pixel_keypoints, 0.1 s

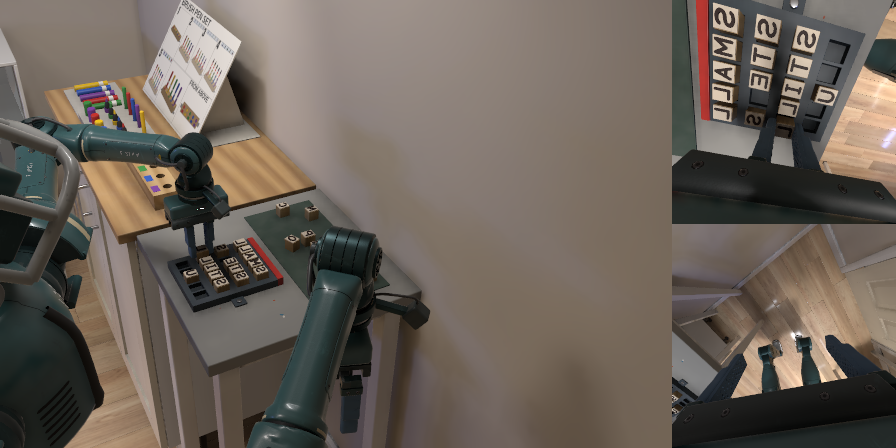R 7 208 882, -3 83 56, 14 56 -81, 110. L -263 47 1335, -3 82 57, -87 25 -42, 23. Base. Camera 837, 3 -83 -56

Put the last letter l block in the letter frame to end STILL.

R508635502497686501512799501 L361463505357544506373537503 B500500500
